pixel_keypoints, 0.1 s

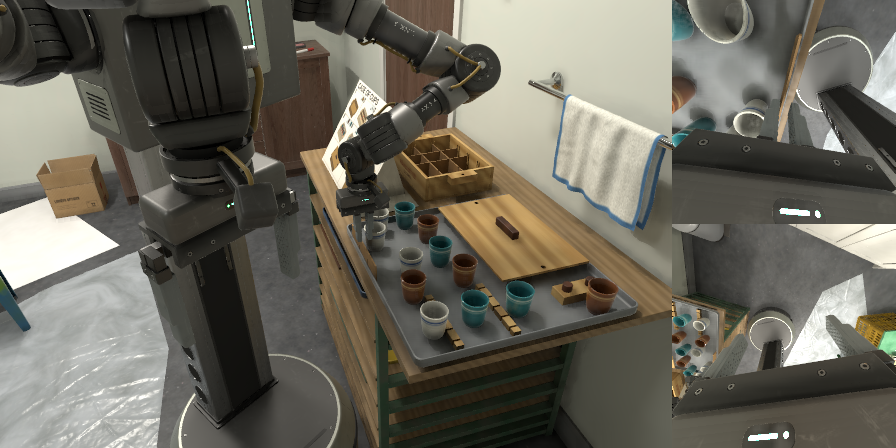R -89 65 450, 7 85 53, -70 42 -58, 110. L 66 25 1146, 7 85 53, -96 19 -18, 14. Base. Camera 718, -7 -85 -53

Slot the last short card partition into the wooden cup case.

R378430500 L525452504
